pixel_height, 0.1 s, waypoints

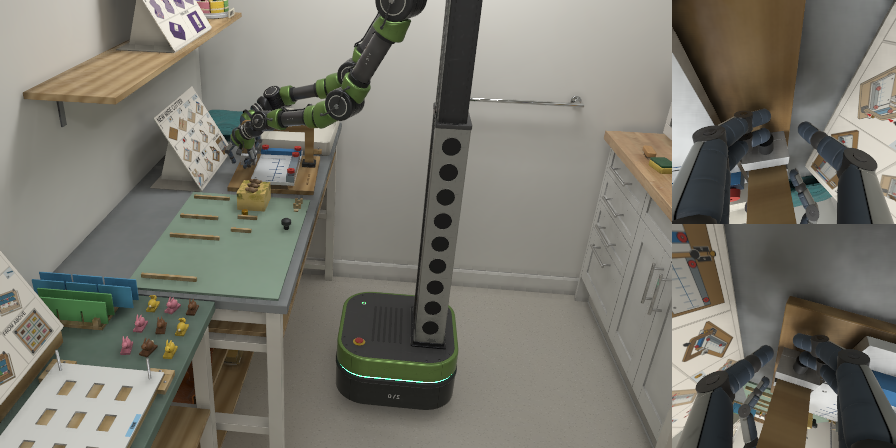R -335 893 2364, -19 88 -44, 94 30 17, 24, tips 0 -20 146, 12 18 146, -12 24 147. L -338 899 2236, -16 92 35, -97 -21 9, 30, tips 0 24 145, 12 -23 147, -12 -22 146. Base. Camera 949, 1 46 89, 100 -3 0

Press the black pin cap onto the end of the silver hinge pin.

R244148054500500500491i500500500m500479495 L239161048500500500504t500501500i500500500m500492505 B500500500
